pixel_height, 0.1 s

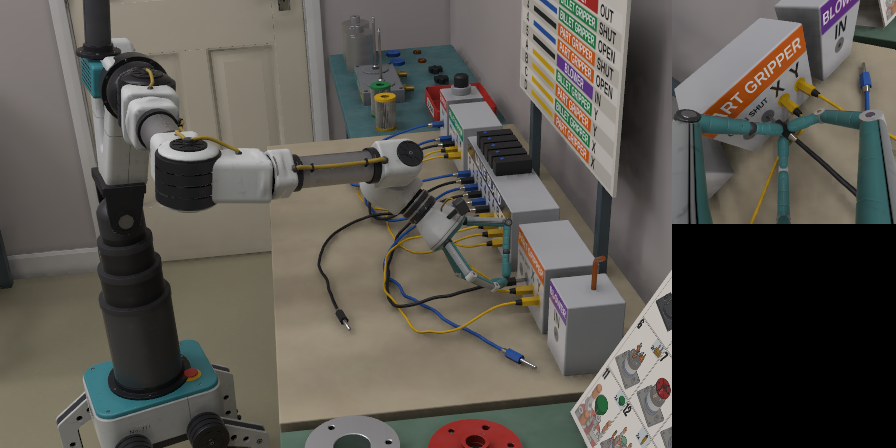R 255 839 1388, 72 63 -29, -69 63 -35, 10, tips 0 -8 166, 12 5 168, -12 6 168. Base. Camera 877, -3 45 89, 100 6 0

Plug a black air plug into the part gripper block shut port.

R517286041503502497490t500497501i497501499m503499499 B500500500
